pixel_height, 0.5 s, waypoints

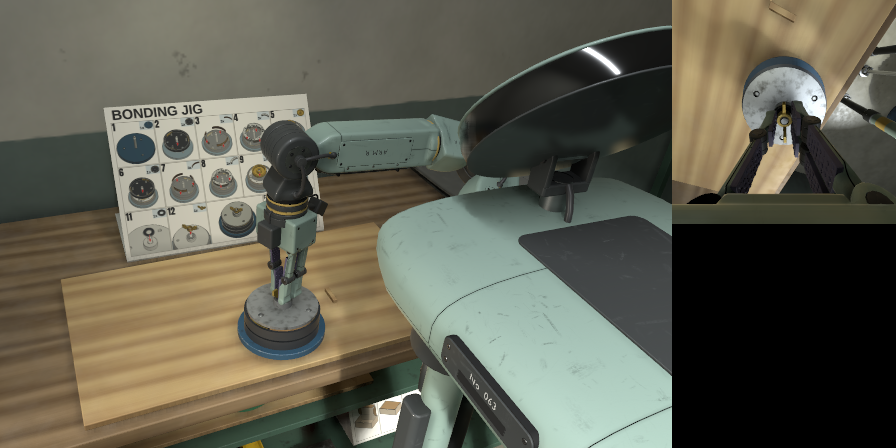R -36 619 806, 0 100 0, 75 0 -66, 18. Base. Camera 726, 4 52 85, 100 -8 0

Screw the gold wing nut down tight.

R283285108500500500540 B500500500
